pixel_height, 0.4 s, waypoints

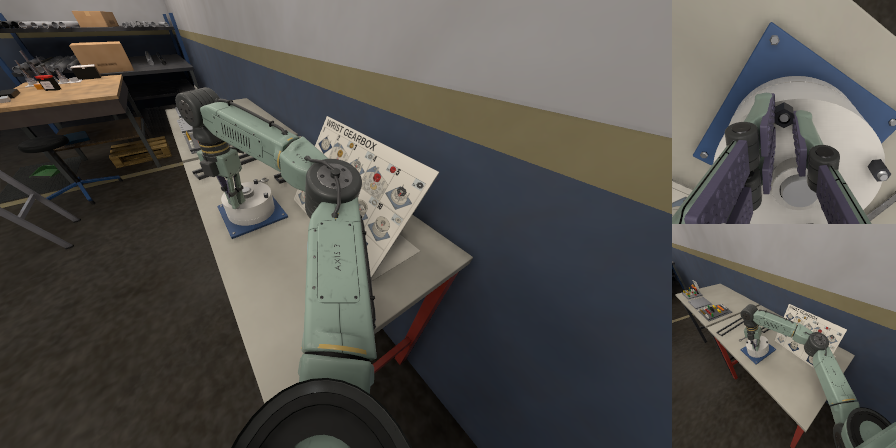R -296 389 538, 0 100 0, -92 0 39, 12. Base. Head -8 42. Camera 489, 0 67 74, 100 0 0

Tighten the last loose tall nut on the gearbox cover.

R234199100500613500488 B500500500
